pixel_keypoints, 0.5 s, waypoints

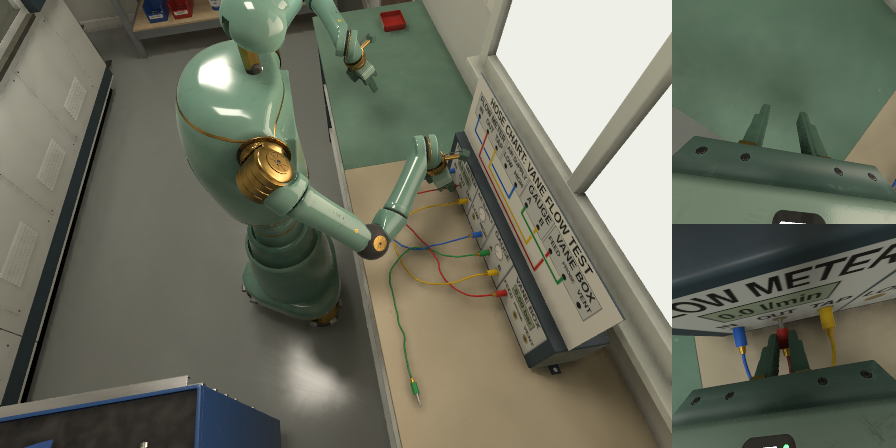R 353 -119 1156, 56 38 74, 14 83 -54, 14. L 119 -482 1299, 42 28 86, 54 68 -49, 38. Base. Camera 1813, -8 -54 -84

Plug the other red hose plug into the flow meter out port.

R607411501620437498622445504 L520258500538298500528285500 B500500500
